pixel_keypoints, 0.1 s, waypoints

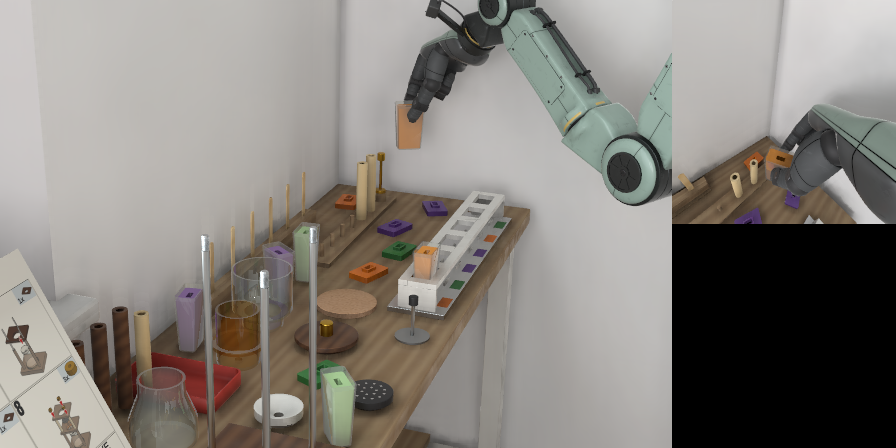R 129 -196 1892, -44 85 28, -12 -36 92, 12, tips 19 33 148, 21 74 150, 9 54 75, -13 52 68. Base. Camera 681, 1 -94 -35

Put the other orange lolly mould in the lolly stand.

R613232499583331498579326492t501514496i502487496m500500500r500500500 B500500500
